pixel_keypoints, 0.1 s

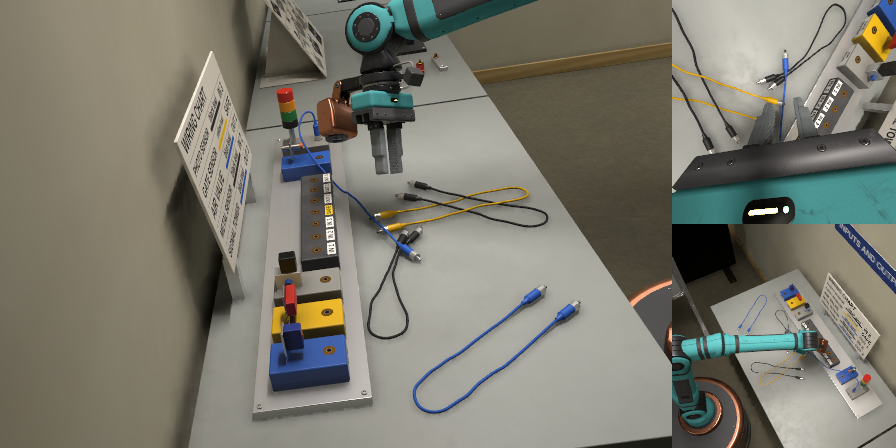R 88 -95 1150, 10 99 3, -68 9 -73, 28. Camera 627, -14 -85 -50

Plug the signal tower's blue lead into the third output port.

R538333473563437477543445482
